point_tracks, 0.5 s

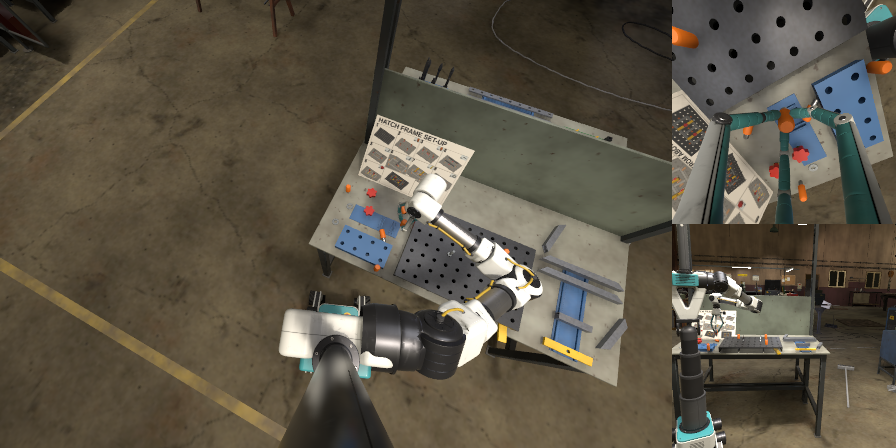R 284 -3 1101, -3 36 93, -99 8 -7, 17, tips 0 -12 198, 13 8 199, -15 9 199. Base. Camera 1971, 0 -36 -93
0: (412.6, 210.5, 0.989)
1: (408.2, 221.8, 1.102)
2: (399.4, 222.6, 1.100)
3: (0.000, -0.012, 0.198)
4: (0.013, 0.008, 0.199)
5: (-0.015, 0.009, 0.199)
base: (0.000, 0.000, 0.000)

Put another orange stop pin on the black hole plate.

0: (435.8, 239.2, 0.951)
1: (429.2, 248.2, 1.064)
2: (418.5, 249.0, 1.060)
3: (0.000, 0.011, 0.189)
4: (-0.021, -0.009, 0.182)
5: (0.019, -0.011, 0.182)
